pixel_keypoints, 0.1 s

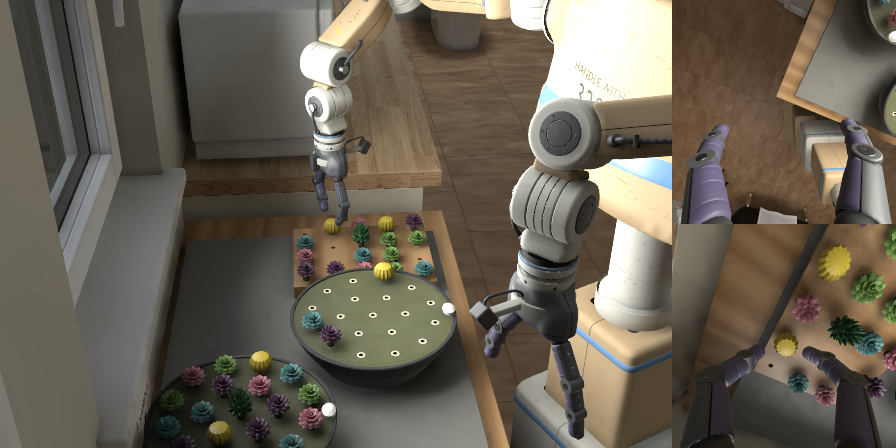R -9 -24 1747, 2 85 53, 47 46 -75, 43, tips 0 -30 146, 0 30 146. L 220 180 1000, 2 85 53, -47 -46 76, 126, tips 0 75 146, 0 -74 147. Base. Camera 982, -2 -85 -53

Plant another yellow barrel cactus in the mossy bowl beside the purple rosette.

R494404502488475501502495503t500500500i500501500 L705608500 B500500500
